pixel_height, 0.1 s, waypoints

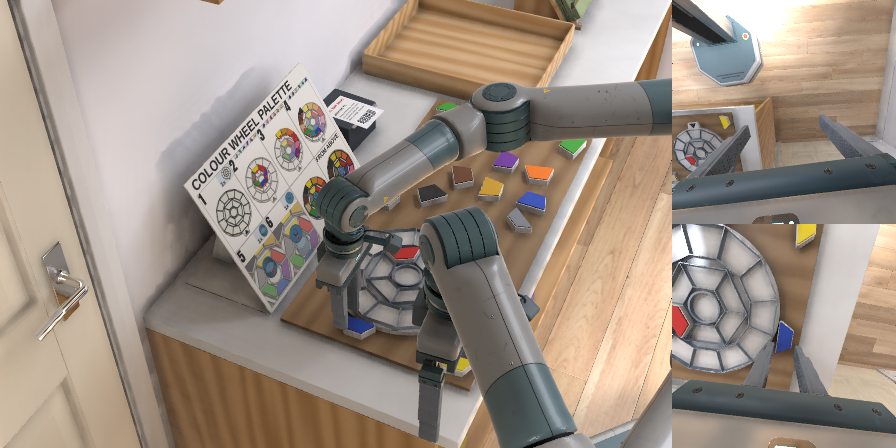R -14 1248 1102, 0 100 0, -44 0 -90, 37. L 115 968 724, 0 100 0, -38 0 -93, 128. Base. Camera 1302, -2 68 73, 100 3 0

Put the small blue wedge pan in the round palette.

R346318038500500500500 L445388334500500500500 B500500500
